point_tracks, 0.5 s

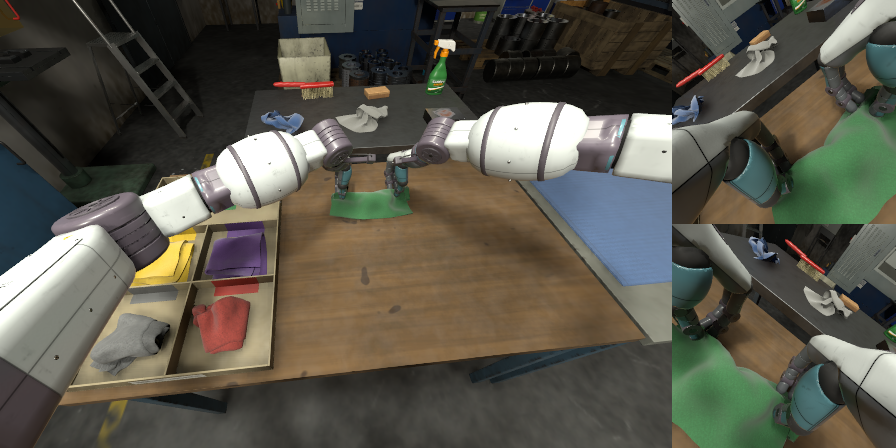R 195 -118 838, 1 70 71, -27 -68 68, 16, tips 22 40 153, 30 77 154, 6 77 154. L 20 -103 828, 1 74 68, -8 68 -73, 0, tips 23 -48 151, 29 -70 154, 6 -68 153. Base. Head -6 50. Camera 1409, 0 -64 -77
0: (400.1, 155.2, 0.752)
1: (396.2, 190.8, 0.826)
2: (391.6, 184.4, 0.850)
3: (0.022, 0.040, 0.153)
4: (0.030, 0.077, 0.154)
5: (0.006, 0.077, 0.154)
10: (341.4, 158.2, 0.747)
11: (341.1, 193.3, 0.821)
12: (341.4, 189.7, 0.836)
13: (0.023, -0.048, 0.151)
14: (0.029, -0.070, 0.154)
15: (0.006, -0.068, 0.153)
base: (0.000, 0.000, 0.000)
head: (-0.099, 0.881)

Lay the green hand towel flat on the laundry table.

0: (404.1, 151.9, 0.717)
1: (399.8, 189.6, 0.793)
2: (392.8, 179.0, 0.826)
3: (0.022, 0.032, 0.153)
4: (0.030, 0.084, 0.154)
5: (0.006, 0.084, 0.154)
10: (341.4, 158.3, 0.748)
11: (341.0, 193.4, 0.822)
12: (341.4, 189.8, 0.837)
13: (0.024, -0.070, 0.142)
14: (0.029, -0.053, 0.147)
15: (0.007, -0.062, 0.150)
